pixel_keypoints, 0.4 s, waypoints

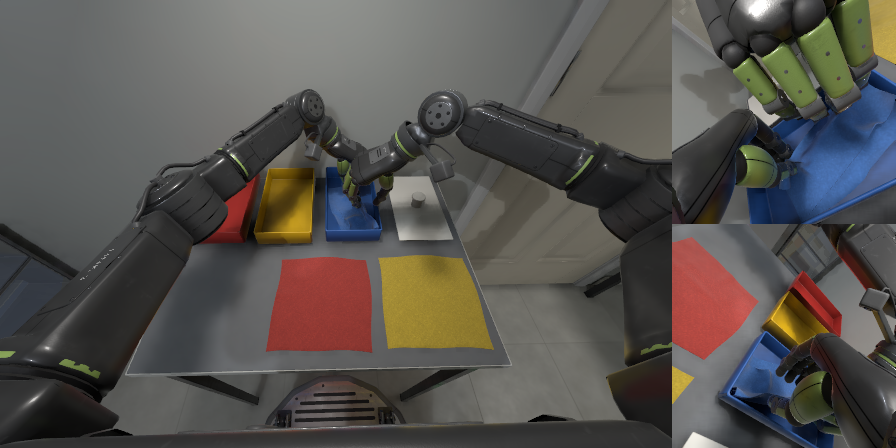R 68 -50 553, 2 55 83, -100 4 0, 24, tips 15 27 124, 21 67 126, 4 66 125, -13 67 122, -28 69 109. L 41 -100 656, 0 60 80, -100 2 -2, 0, tips 16 -39 126, 22 -52 126, 4 -48 126, -12 -47 122, -28 -49 109. Base. Camera 488, 0 -63 -77

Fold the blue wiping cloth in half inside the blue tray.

R532408518538469514519470516t500500500i500501500m500500500r500500500l500500500 L518382500t501477491i498512496m500506497r500500500l501500500 B500500500
